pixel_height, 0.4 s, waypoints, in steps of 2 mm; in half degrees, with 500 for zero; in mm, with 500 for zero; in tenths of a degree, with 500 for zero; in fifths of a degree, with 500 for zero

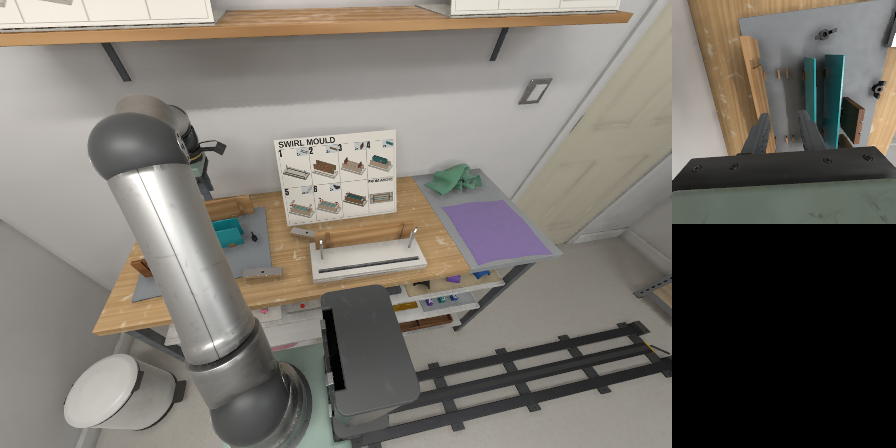R -401 493 580, 0 100 0, 25 0 -97, 36. Base. Head -100 48. Camera 1526, 0 74 67, 100 0 0

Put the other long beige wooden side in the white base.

R196194497501498500500 E500500
